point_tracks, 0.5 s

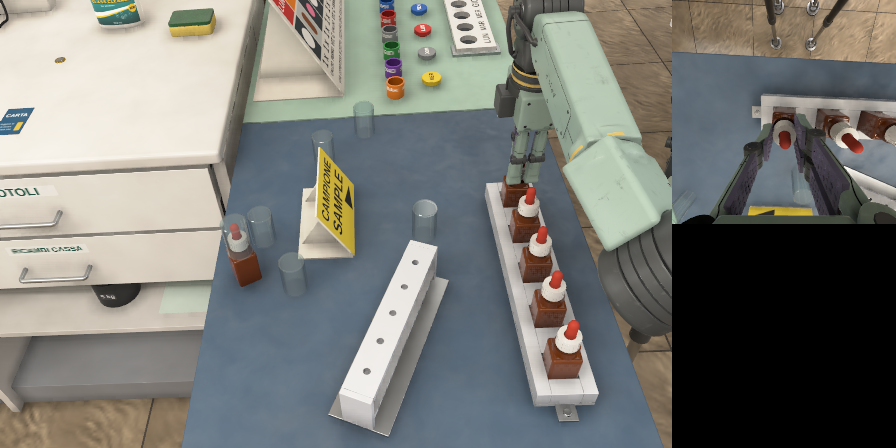R 275 -89 925, 8 70 71, 4 71 -70, 25. Base. Camera 715, -8 -70 -71
0: (530.9, 95.7, 0.840)
1: (515.4, 154.0, 0.941)
2: (522.8, 173.5, 0.910)
base: (0.000, 0.000, 0.000)

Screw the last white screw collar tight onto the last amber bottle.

0: (531.0, 96.0, 0.840)
1: (521.1, 155.0, 0.939)
2: (516.8, 172.9, 0.912)
